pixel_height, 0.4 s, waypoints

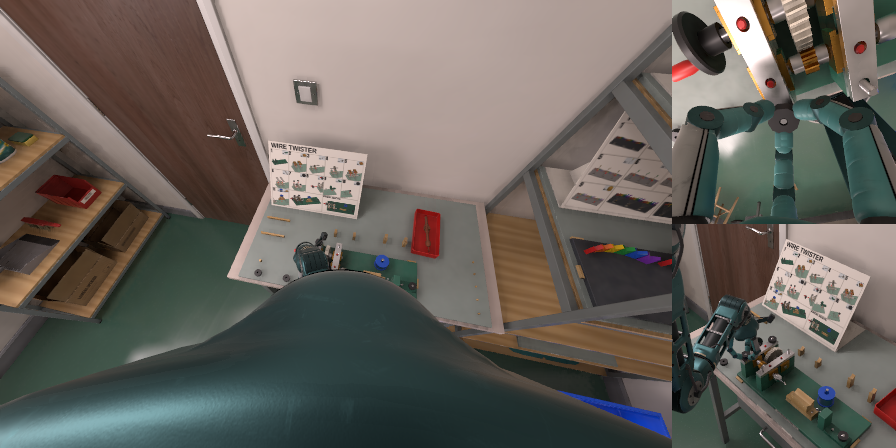R -89 795 265, 0 100 0, 46 0 -89, 21, tips 0 -19 150, 16 9 151, -17 10 151. Base. Camera 919, 0 87 50, 100 0 0

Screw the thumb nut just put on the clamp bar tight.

R310268126500500500505t500497500i502501500m497502500 B500500500
